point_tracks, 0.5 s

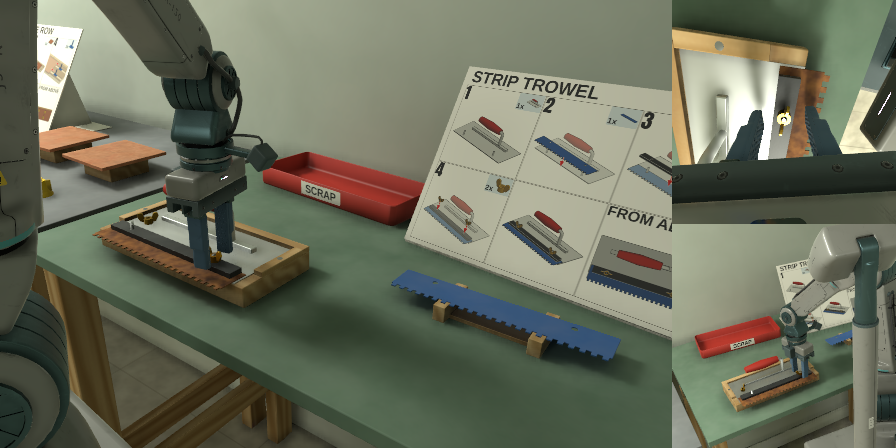R -163 36 758, -1 92 40, -39 36 -85, 42. Base. Camera 396, 1 -92 -40
0: (205.7, 164.1, 0.710)
1: (225.5, 241.2, 0.784)
2: (198.9, 259.9, 0.731)
base: (0.000, 0.000, 0.000)

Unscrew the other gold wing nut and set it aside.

0: (205.5, 163.9, 0.709)
1: (235.4, 251.0, 0.756)
2: (189.3, 249.3, 0.758)
